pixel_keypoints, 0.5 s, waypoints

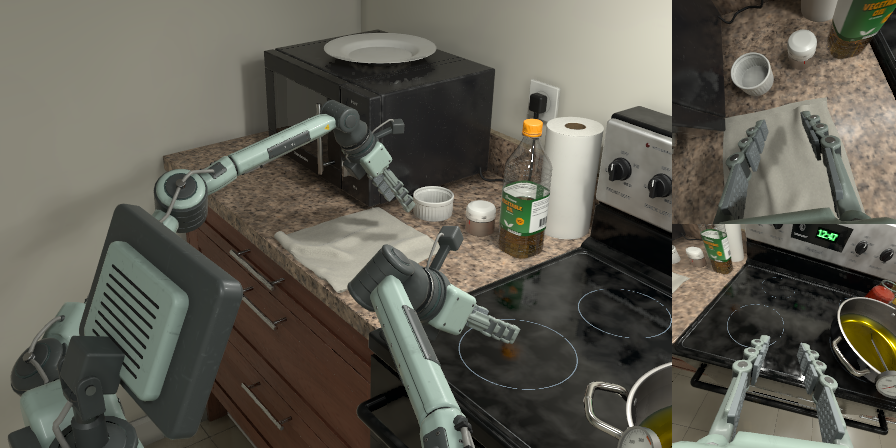R 208 133 1084, 65 29 71, 61 35 -71, 44. L 125 -54 1637, 48 58 65, 55 38 -74, 52. Camera 804, -2 -89 -46

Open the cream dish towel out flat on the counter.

R571533656574569649612584667 L549425502585489502564471502
